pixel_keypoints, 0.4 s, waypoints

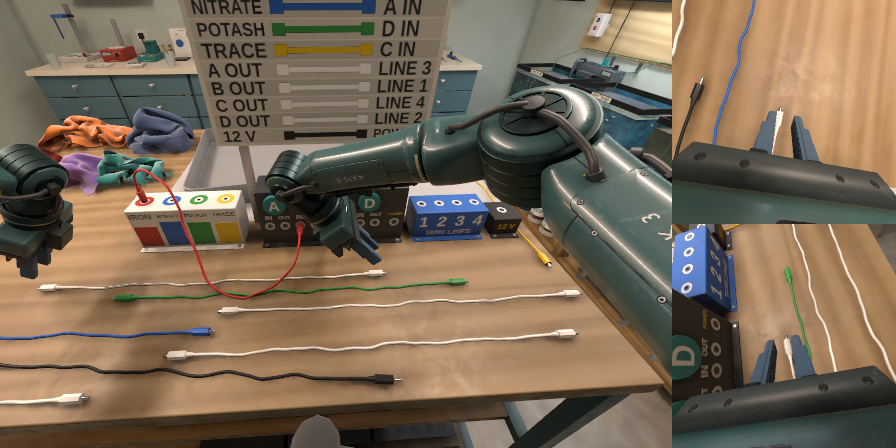R 67 51 544, 64 58 50, 5 62 -78, 22. L -528 72 521, -50 69 52, -5 -63 78, 22. Base. Camera 1296, 0 -78 -62

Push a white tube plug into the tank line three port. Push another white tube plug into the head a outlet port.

R493502536532545532536569534 L209512535219566530202592532
